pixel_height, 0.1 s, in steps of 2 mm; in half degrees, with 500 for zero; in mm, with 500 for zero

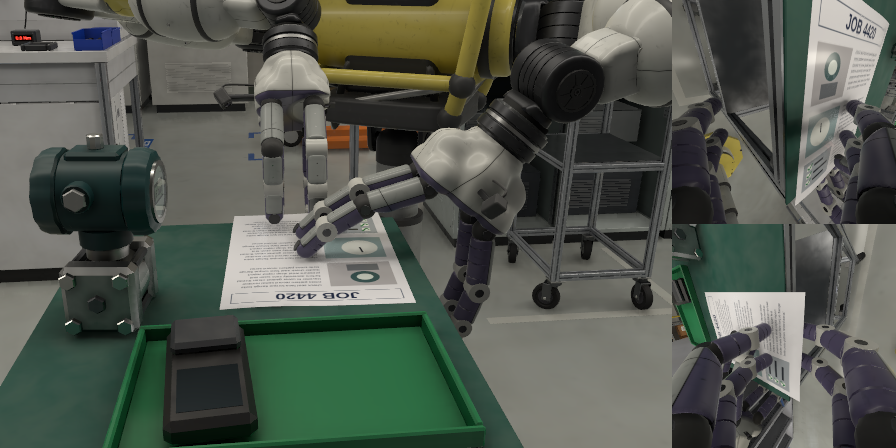R -56 328 925, 5 82 -57, -6 57 82, 41, tips 29 -33 235, 29 34 234, -29 33 235, -29 -34 234. L 59 391 827, -62 78 -5, -78 -62 -6, 202, tips 29 117 235, 29 -117 235, -29 -117 235, -29 117 234. Camera 1309, 0 35 94, 100 0 0

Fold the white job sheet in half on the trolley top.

R294206495500500500493t500504500i500496500m500495500r500504500 L379283459500500500500t500498500r500500500
